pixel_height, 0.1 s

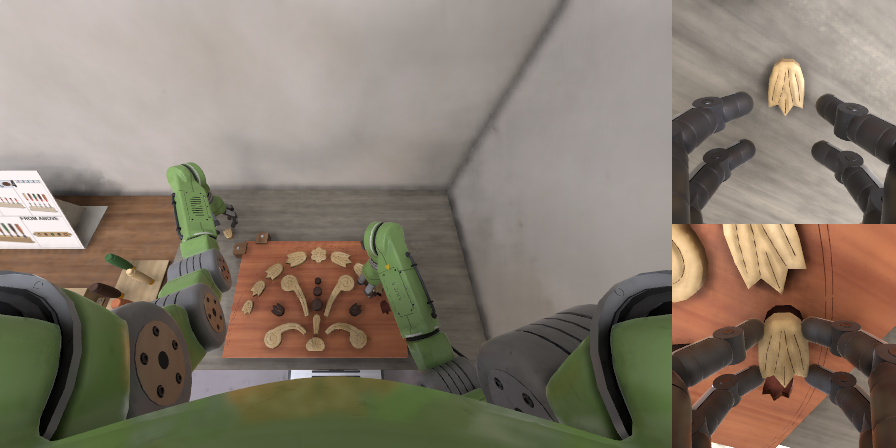R 127 766 222, 7 99 -13, 88 0 48, 21, tips 18 -19 145, 18 18 145, -18 22 146, -18 -22 146. L -402 788 446, 1 100 0, -86 1 -51, 40, tips 18 28 146, 18 -28 147, -18 -28 147, -18 28 147. Base. Head 0 60. Camera 835, 0 87 49, 100 0 0

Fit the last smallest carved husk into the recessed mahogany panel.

R376285065500500500485t500513495i500481492m501476490r501525489 L222224045500500500499t500500500i500500500m500499500r500500500 B500500500
